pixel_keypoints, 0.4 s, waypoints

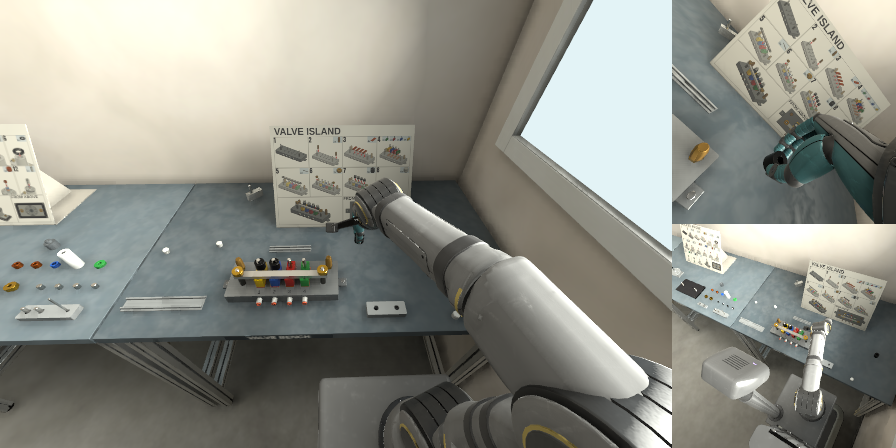R 54 25 594, 0 71 70, -2 -70 71, 16, tips 13 24 104, 18 51 105, 4 53 105. Base. Camera 550, 0 -72 -69

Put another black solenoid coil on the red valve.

R460474435466538452467527436t500510497i500494498m500495498 B500500500
